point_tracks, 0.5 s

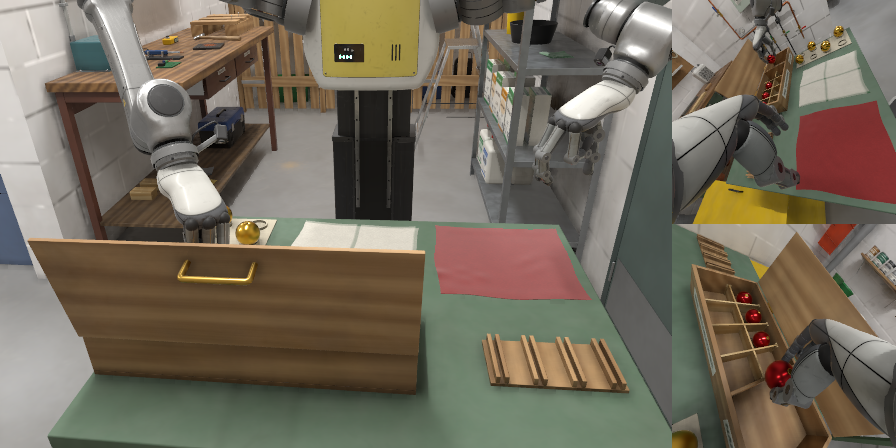R -181 59 769, 0 90 43, 54 36 -76, 29, tips 13 18 134, 16 78 135, 7 49 68, -11 46 60. L 379 -89 864, 3 88 46, 93 -19 30, 68, tips 12 -9 134, 26 -93 136, 7 -93 135, -11 -44 71. Base. Camera 539, -3 -88 -47
0: (203.4, 186.6, 0.718)
1: (205.8, 256.2, 0.787)
2: (218.0, 270.1, 0.750)
3: (0.013, 0.018, 0.134)
4: (0.016, 0.078, 0.135)
5: (0.007, 0.049, 0.068)
6: (-0.011, 0.046, 0.060)
10: (578.9, 96.3, 0.808)
11: (586.2, 164.8, 0.877)
12: (543.4, 173.2, 0.850)
13: (0.012, -0.009, 0.134)
14: (0.026, -0.093, 0.136)
15: (0.007, -0.093, 0.135)
16: (-0.011, -0.044, 0.071)
base: (0.000, 0.000, 0.000)

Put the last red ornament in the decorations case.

0: (227.8, 226.9, 0.686)
1: (229.0, 299.1, 0.748)
2: (237.9, 310.6, 0.722)
3: (0.013, 0.030, 0.132)
4: (0.017, 0.066, 0.133)
10: (579.3, 96.5, 0.808)
11: (586.6, 164.9, 0.877)
12: (543.7, 173.4, 0.850)
